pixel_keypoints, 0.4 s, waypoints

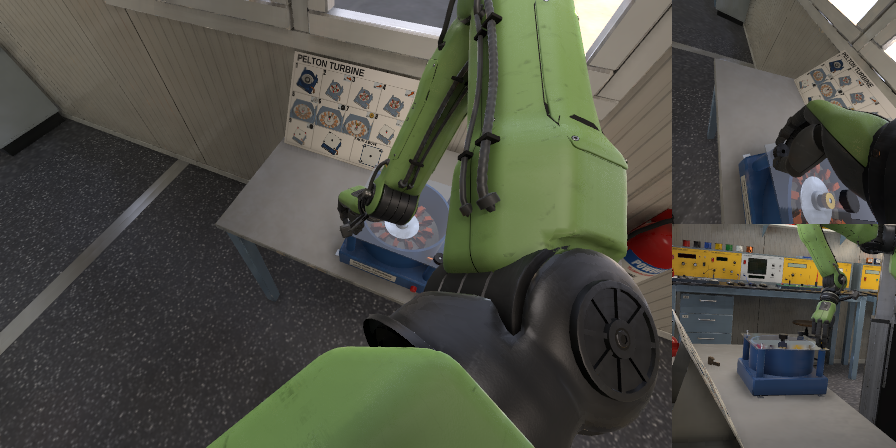R 38 1 678, 3 56 83, -43 -74 52, 17, tips 15 30 124, 24 61 125, 7 63 125, -10 43 56. Base. Head -37 57. Camera 748, 0 -54 -84

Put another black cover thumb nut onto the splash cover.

R516449499520510497512489502t500498500i500503500m500502500r500499500 B500500500 E502499
